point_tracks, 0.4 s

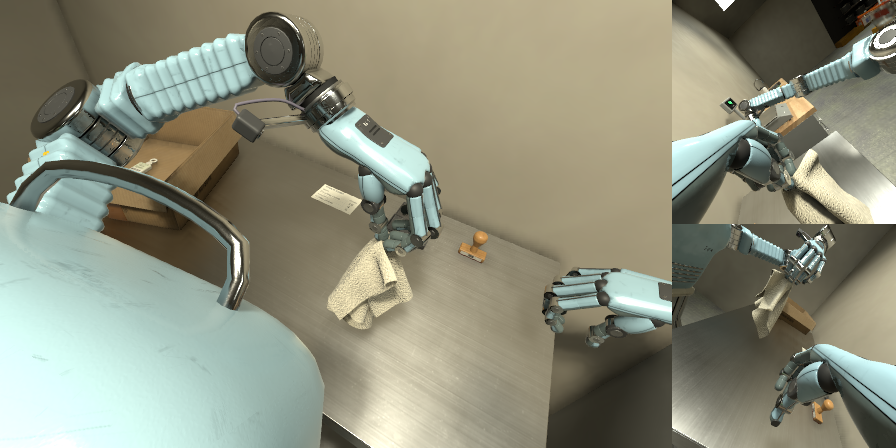R 373 164 493, -9 72 68, -81 -45 37, 31, tips 16 65 127, 25 113 127, 7 113 127, -11 114 123, -28 117 106. L 69 15 409, -7 73 68, -89 -35 28, 0, tips 16 -79 126, 26 -92 127, 7 -94 127, -11 -90 122, -28 -93 106. Camera 1462, 9 -73 -68
0: (632.6, 283.1, 0.411)
1: (594.9, 339.1, 0.484)
2: (558.5, 320.1, 0.503)
3: (0.016, 0.065, 0.127)
4: (0.025, 0.113, 0.127)
5: (0.007, 0.113, 0.127)
6: (-0.011, 0.114, 0.123)
7: (-0.028, 0.117, 0.106)
10: (411.0, 152.8, 0.327)
11: (381.9, 232.1, 0.412)
12: (396.5, 237.7, 0.406)
13: (0.016, -0.079, 0.126)
14: (0.026, -0.092, 0.127)
15: (0.007, -0.094, 0.127)
16: (-0.011, -0.090, 0.122)
17: (-0.028, -0.093, 0.106)

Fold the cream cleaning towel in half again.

0: (632.4, 283.0, 0.412)
1: (594.9, 339.0, 0.484)
2: (558.4, 319.9, 0.503)
10: (395.3, 158.8, 0.397)
11: (372.4, 225.6, 0.481)
12: (384.5, 230.8, 0.475)
13: (0.017, -0.086, 0.124)
14: (0.024, -0.088, 0.126)
15: (0.007, -0.091, 0.126)
